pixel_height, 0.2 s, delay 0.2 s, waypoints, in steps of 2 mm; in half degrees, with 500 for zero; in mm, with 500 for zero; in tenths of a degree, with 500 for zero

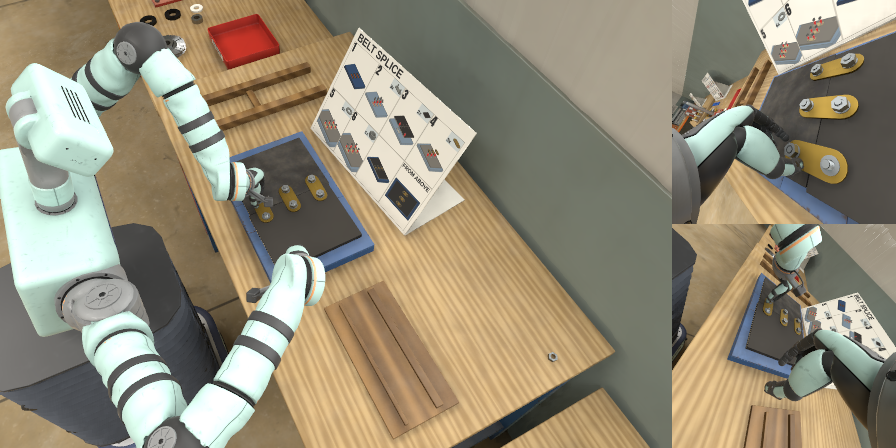R -73 888 466, 0 100 0, -3 0 100, 17, tips 13 19 105, 13 60 105, 5 36 62. L -181 977 727, 0 100 0, -18 0 -98, 18, tips 13 -18 104, 13 -61 105, 5 -37 62. Base. Camera 1887, 0 83 55, 100 0 0

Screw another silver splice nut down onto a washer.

R296276500499500500501t500500500i500500500m500500500 L258196455500501499494t500496500i500505500m500500500 B500500500
